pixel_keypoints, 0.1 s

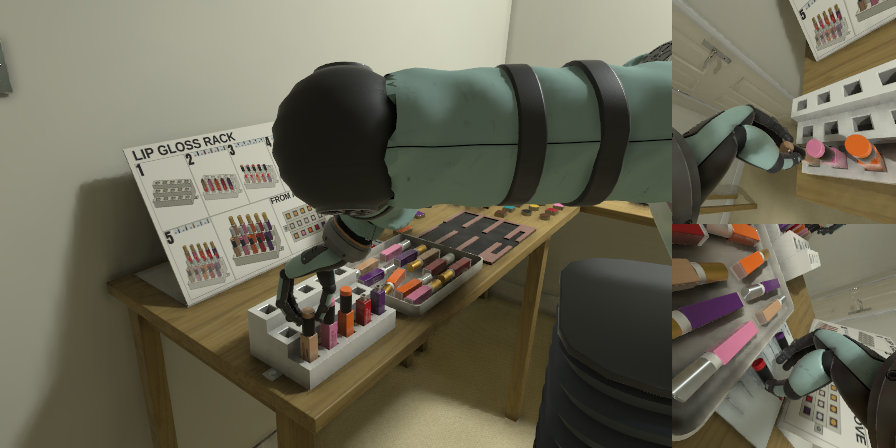R 67 24 1089, -28 77 57, -65 28 -70, 25, tips 13 21 105, 18 59 105, 3 59 105. L -38 122 677, 1 93 37, 100 2 -6, 14, tips 13 -25 105, 18 -53 105, 3 -50 106. Base. Camera 466, 0 -93 -37

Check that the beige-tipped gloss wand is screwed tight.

R548448500537509502522520498t500500500m500500500 L469511501481634499461632502t500501500i500504500m501500500
